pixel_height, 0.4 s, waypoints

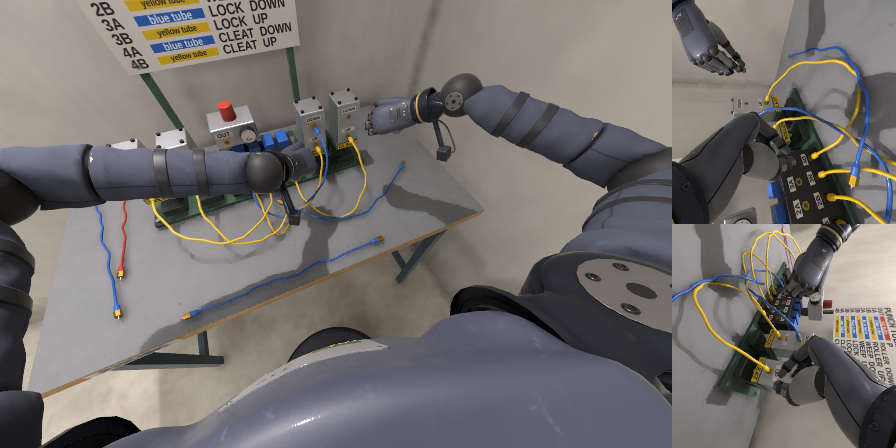R 112 387 535, -12 72 68, -98 1 -17, 0, tips 15 37 124, 16 56 125, 6 44 74, -10 40 66, -21 39 60. L -110 445 440, -37 75 55, -83 0 -56, 0, tips 15 -37 124, 16 -56 126, 7 -42 70, -10 -40 64, -21 -39 58. Base. Camera 600, 0 85 53, 100 0 0

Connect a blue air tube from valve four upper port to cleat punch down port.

R356126207499474500501t500500500i500500500m500500500r500500500l500500500 L293169116499521498501t500501500i500499500m499499504r500499502l500500502 B500500500
